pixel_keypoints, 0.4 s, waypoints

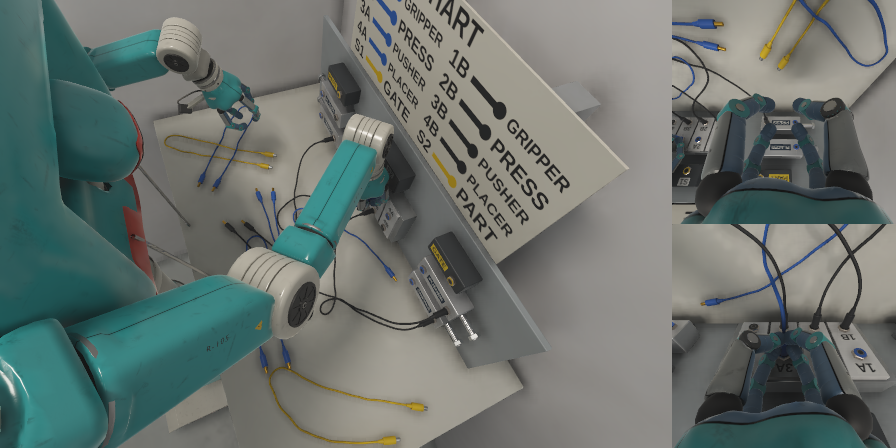R 69 -53 754, 8 40 91, 36 -87 35, 6, tips 0 -7 121, 7 0 122, 0 13 124, -13 0 124. L -210 -253 799, 32 29 90, -89 -23 39, 31, tips 0 22 123, 22 0 123, 0 -22 123, -22 0 123. Base. Camera 764, 9 -47 -88

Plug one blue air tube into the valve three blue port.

R530419500528472498532453502t500490501i508500500m500502497r498500497 L378287499401336501420340497t500501500i500500500m500500500r500500500 B500500500
